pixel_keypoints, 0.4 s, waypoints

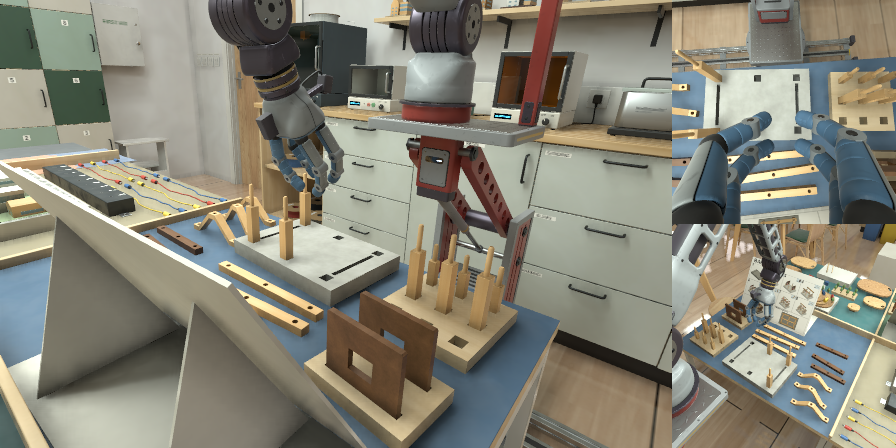R -34 -73 627, 28 74 62, 72 26 -64, 26, tips 18 -21 147, 18 21 147, -18 20 147, -18 -20 146. Base. Camera 356, 3 -93 -36

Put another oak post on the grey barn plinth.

R553352391558456405581466405t500500500i500501500m500500500r500500500
